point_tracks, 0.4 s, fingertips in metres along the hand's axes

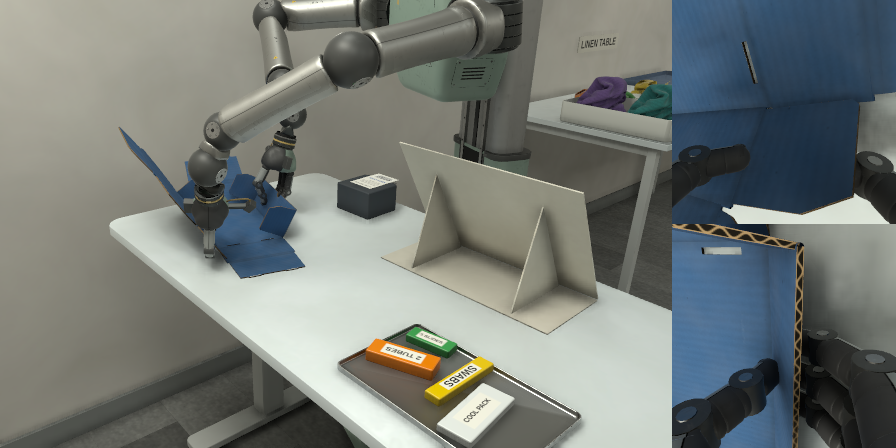R -179 -63 1633, -28 93 22, 83 12 54, 0, tips 0 -10 144, 23 6 146, 0 4 147, -23 3 146. L -279 37 1388, -12 64 76, 5 77 -64, 40, tips 0 30 129, 23 -102 130, 0 -28 131, -23 -101 130. Base. Camera 1361, 2 -92 -38
0: (279.2, 155.6, 1.606)
1: (263.9, 198.5, 1.628)
2: (270.6, 199.6, 1.639)
3 thumb: (0.000, -0.010, 0.144)
4 index: (0.023, 0.006, 0.146)
5 middle: (0.000, 0.004, 0.147)
6 ring: (-0.023, 0.003, 0.146)
10: (209.0, 204.3, 1.297)
11: (210.1, 250.3, 1.369)
12: (212.1, 229.3, 1.407)
13 thumb: (0.000, 0.030, 0.129)
14 index: (0.023, -0.102, 0.130)
15 middle: (0.000, -0.028, 0.131)
16 ring: (-0.023, -0.101, 0.130)
base: (0.000, 0.000, 0.000)

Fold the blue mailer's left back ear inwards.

0: (279.2, 156.3, 1.606)
1: (263.9, 199.2, 1.628)
2: (270.6, 200.2, 1.639)
3 thumb: (0.000, 0.007, 0.136)
4 index: (0.023, -0.003, 0.141)
5 middle: (0.000, -0.007, 0.141)
6 ring: (-0.023, -0.008, 0.141)
10: (216.3, 196.1, 1.302)
11: (218.6, 241.9, 1.376)
12: (220.4, 221.2, 1.414)
14 index: (0.023, -0.104, 0.128)
16 ring: (-0.023, -0.103, 0.128)
